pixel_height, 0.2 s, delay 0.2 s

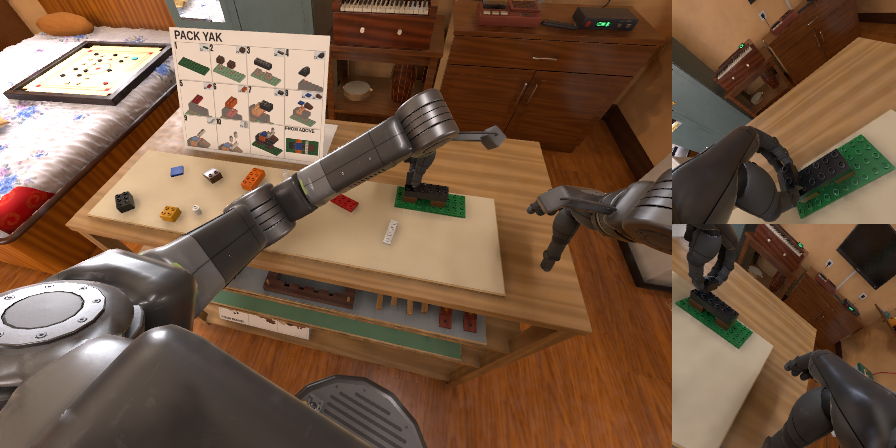R 342 422 276, 0 100 0, 24 0 97, 96, tips 15 -12 123, 21 106 124, 4 106 125, -13 107 122, -28 104 102. L 159 440 452, 1 100 0, -22 0 -98, 26, tips 15 -26 124, 23 -66 126, 6 -67 125, -10 -42 56, -22 -42 51. Base. Head 28 50. Camera 532, -3 81 59, 100 4 0

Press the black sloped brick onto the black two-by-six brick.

R540234111500500500500t500500500 L416177083500501499485t503472490i498516495m500513495r500500500l501501501 B500500500
